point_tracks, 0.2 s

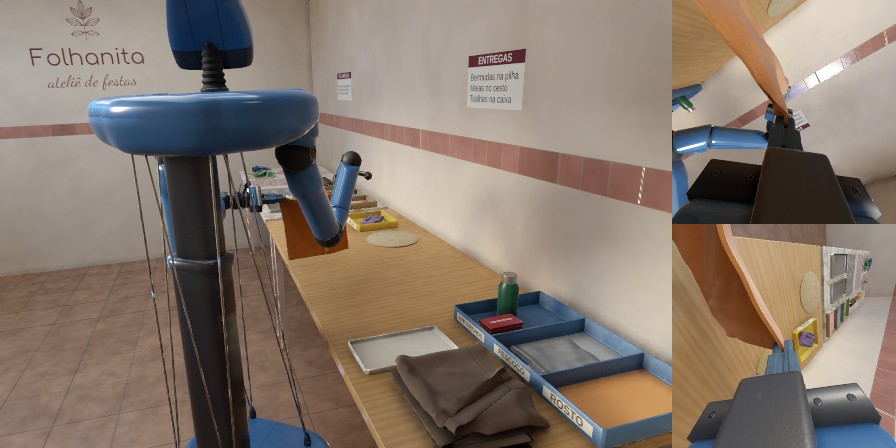R 19 -135 1974, -17 45 88, -21 -89 41, 3. L -227 -104 1915, 96 -6 26, -19 -84 51, 3. Base. Camera 720, -4 -96 -28
0: (345.0, 174.8, 1.869)
1: (340.1, 192.8, 1.969)
2: (338.9, 188.1, 1.979)
10: (248.4, 198.7, 1.884)
11: (278.3, 194.9, 1.921)
12: (279.0, 199.5, 1.909)
base: (0.000, 0.000, 0.000)

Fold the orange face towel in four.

0: (345.1, 175.5, 1.869)
1: (340.1, 193.2, 1.970)
2: (339.0, 189.0, 1.978)
10: (248.5, 199.3, 1.885)
11: (278.4, 195.8, 1.921)
12: (279.0, 199.8, 1.911)
